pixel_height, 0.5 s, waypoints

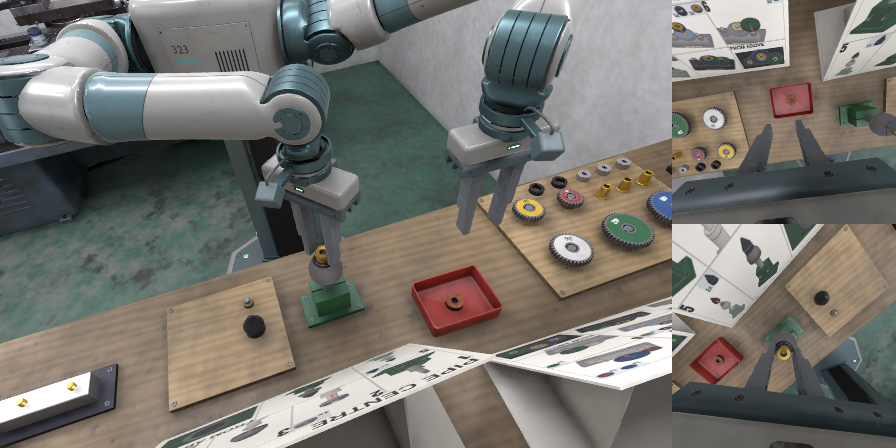R -63 482 396, 0 100 0, -83 0 55, 33. L 184 448 413, 0 100 0, -96 0 -29, 43. Base. Camera 644, -6 73 68, 100 8 0

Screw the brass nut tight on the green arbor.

R322250162500581500481 L479218196500500500500 B500500500
